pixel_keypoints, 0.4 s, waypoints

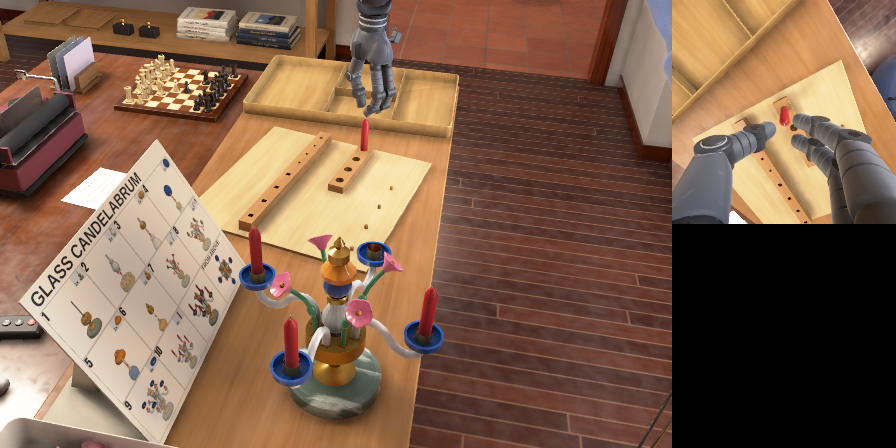R 72 -278 1579, -4 81 59, 59 49 -64, 20, tips 0 -22 177, 15 20 178, -15 21 179. Base. Camera 861, 3 -80 -59

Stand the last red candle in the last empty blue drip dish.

R531277520524345518532352521t500500500i500500500m500500500 B500500500
